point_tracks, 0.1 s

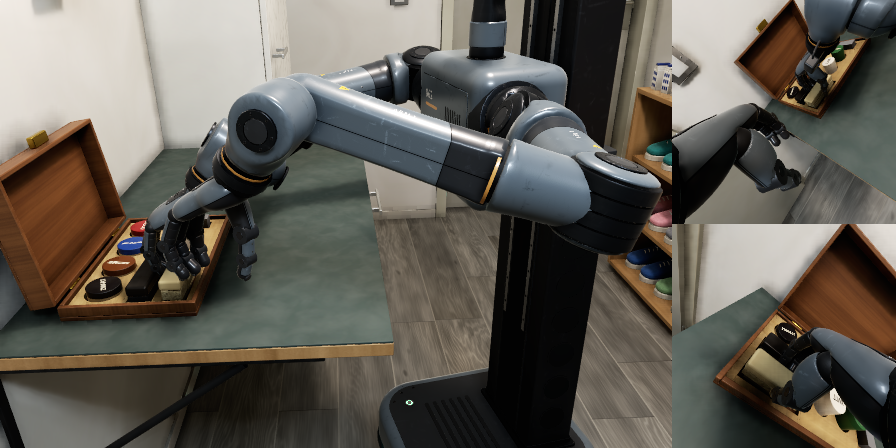R -261 68 953, 4 91 42, -100 5 0, 31, tips 17 24 123, 26 71 124, 6 71 124, -15 70 121. L -145 50 723, 5 91 41, 91 13 -39, 50, tips 17 -13 124, 27 -80 125, 6 -80 125, -16 -80 121. Base. Camera 1296, -4 -91 -41
0: (165.0, 196.9, 0.903)
1: (192.5, 263.4, 0.954)
2: (161.7, 264.9, 0.953)
3: (0.017, 0.024, 0.123)
4: (0.026, 0.071, 0.124)
5: (0.006, 0.071, 0.124)
6: (-0.015, 0.070, 0.121)
10: (206.2, 172.2, 0.673)
11: (243.2, 267.2, 0.709)
12: (196.7, 258.3, 0.736)
13: (0.017, -0.013, 0.124)
14: (0.027, -0.080, 0.125)
15: (0.006, -0.080, 0.125)
16: (-0.016, -0.080, 0.121)
base: (0.000, 0.000, 0.000)

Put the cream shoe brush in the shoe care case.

0: (165.2, 199.5, 0.905)
1: (188.1, 265.9, 0.955)
2: (166.7, 267.0, 0.955)
3: (0.018, 0.041, 0.119)
4: (0.025, 0.062, 0.122)
5: (0.006, 0.067, 0.123)
6: (-0.015, 0.067, 0.120)
10: (206.2, 172.2, 0.673)
11: (243.2, 267.3, 0.709)
12: (196.6, 258.3, 0.736)
14: (0.026, -0.081, 0.125)
